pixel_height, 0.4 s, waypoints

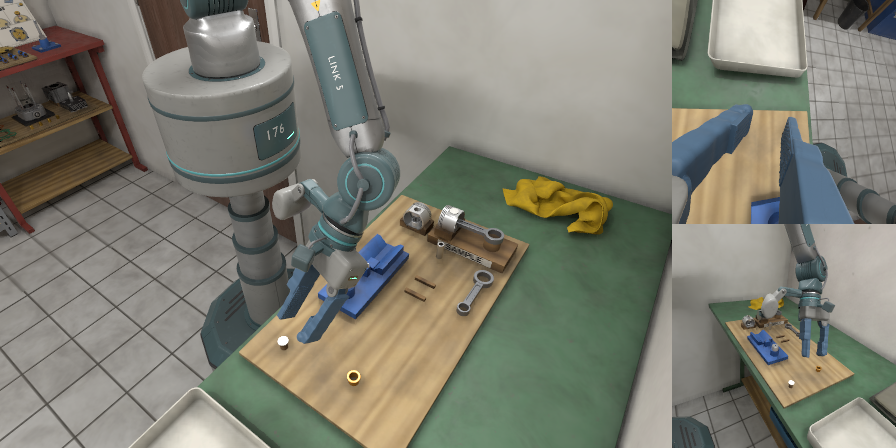R -91 536 419, -49 84 -23, -58 -12 80, 38. Camera 675, -3 65 76, 100 4 0

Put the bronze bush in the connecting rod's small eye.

R342363061488461513500
